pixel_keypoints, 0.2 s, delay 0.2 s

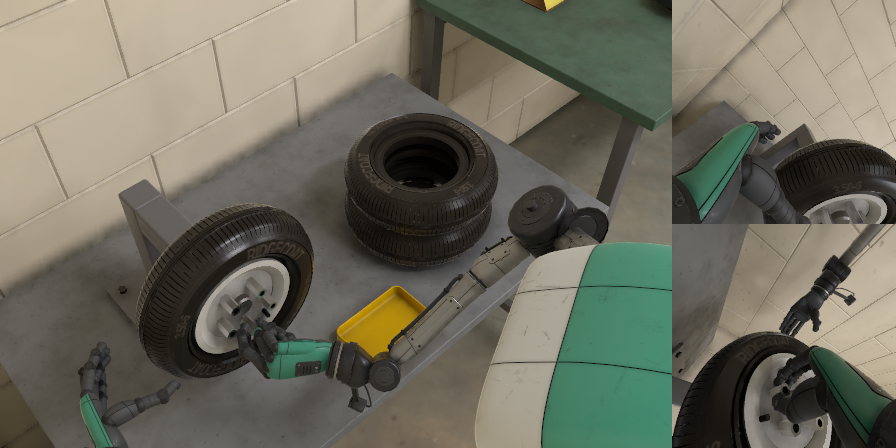R -132 170 1180, -65 -55 52, -75 38 -53, 11, tips 15 32 125, 25 57 126, 6 60 126, -10 42 56, -22 42 51. L -294 211 1087, 48 -65 58, 87 33 -36, 96, tips 15 21 118, 21 -115 119, 4 -115 120, -13 -116 117, -28 -113 96. Base. Camera 1208, -4 -67 -74

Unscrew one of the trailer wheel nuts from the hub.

R464729499428653506409660494t500494500i500508500m500506500r500499501l501499501 L247808500t500499500i500500500m500501500r500500500l500501500 B500500500
